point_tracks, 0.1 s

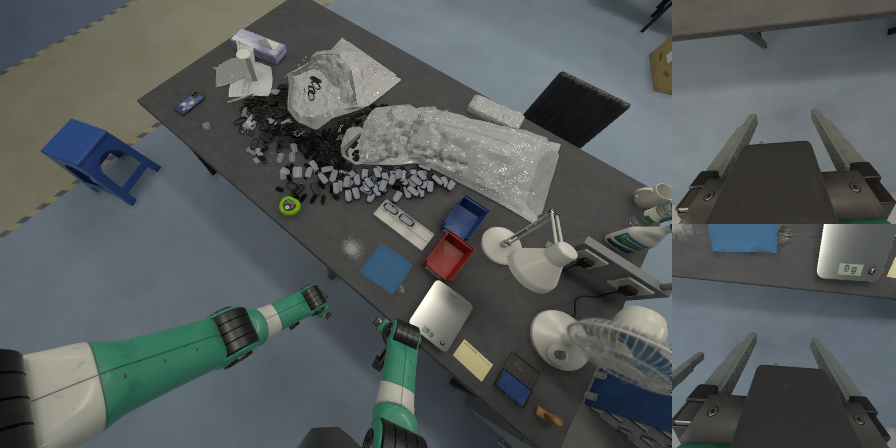R 151 339 808, 0 36 93, 76 61 -24, 80. L -62 281 886, 0 36 93, 76 61 -24, 80. Base. Camera 1831, 0 -36 -93
0: (391.4, 333.5, 0.696)
1: (370.9, 320.9, 0.819)
2: (396.7, 343.6, 0.796)
10: (314.1, 302.6, 0.774)
11: (327.7, 315.4, 0.874)
12: (306.0, 295.3, 0.898)
base: (0.000, 0.000, 0.000)

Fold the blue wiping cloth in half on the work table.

0: (391.1, 332.4, 0.696)
1: (370.7, 319.9, 0.820)
2: (396.4, 342.6, 0.797)
10: (313.9, 301.6, 0.775)
11: (327.5, 314.4, 0.875)
12: (305.8, 294.4, 0.898)
base: (0.023, 0.029, 0.000)
